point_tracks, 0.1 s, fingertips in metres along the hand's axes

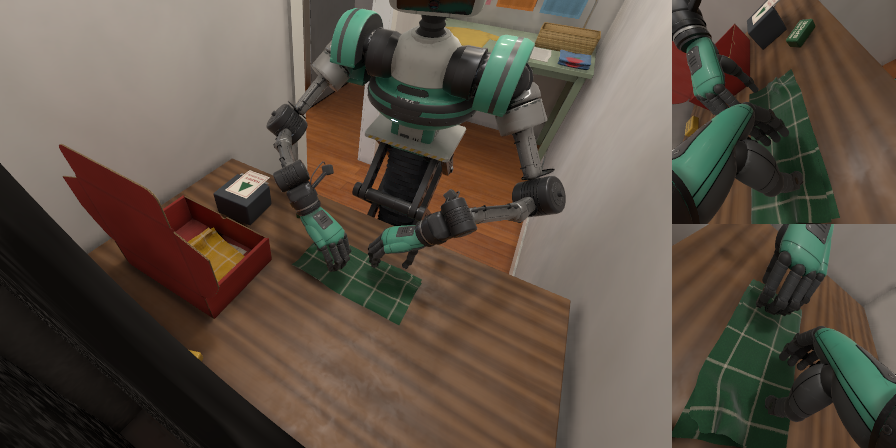R -13 74 834, -3 72 70, 77 46 -44, 52, tips 15 13 124, 21 80 125, 4 80 125, -13 81 122, -27 83 110. L 139 88 826, -5 71 70, 93 28 -22, 51, tips 15 -14 125, 21 -80 125, 4 -80 126, -12 -81 122, -28 -83 109. Base. Camera 694, 4 -71 -70
0: (330.6, 217.9, 0.750)
1: (318.9, 245.8, 0.850)
2: (340.7, 260.2, 0.818)
3 thumb: (0.015, 0.013, 0.124)
4 index: (0.021, 0.080, 0.125)
5 middle: (0.004, 0.080, 0.125)
6 ring: (-0.013, 0.081, 0.122)
7 little: (-0.027, 0.083, 0.110)
10: (400.2, 224.1, 0.742)
11: (405.4, 263.1, 0.818)
12: (377.4, 254.4, 0.834)
13 thumb: (0.015, -0.014, 0.125)
14 index: (0.021, -0.080, 0.125)
15 middle: (0.004, -0.080, 0.126)
16 ring: (-0.012, -0.081, 0.122)
17 little: (-0.028, -0.083, 0.109)
base: (0.000, 0.000, 0.000)

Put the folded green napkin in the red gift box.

0: (332.6, 226.5, 0.732)
1: (319.9, 253.9, 0.831)
2: (342.5, 268.8, 0.801)
5 middle: (0.004, 0.079, 0.125)
10: (392.7, 222.1, 0.748)
11: (398.5, 261.4, 0.823)
12: (371.1, 252.3, 0.840)
15 middle: (0.004, -0.080, 0.125)
